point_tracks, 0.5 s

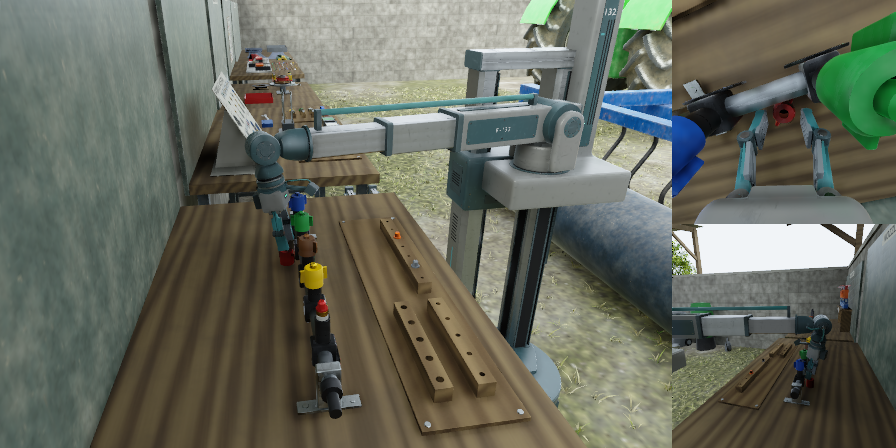R -121 38 1136, 18 90 39, -14 41 -90, 43. Camera 568, -1 -91 -41
0: (272.8, 192.3, 1.090)
1: (287.4, 233.1, 1.165)
2: (281.3, 244.7, 1.108)

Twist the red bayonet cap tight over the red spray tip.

0: (273.6, 206.6, 1.105)
1: (287.9, 245.9, 1.180)
2: (281.9, 258.0, 1.123)
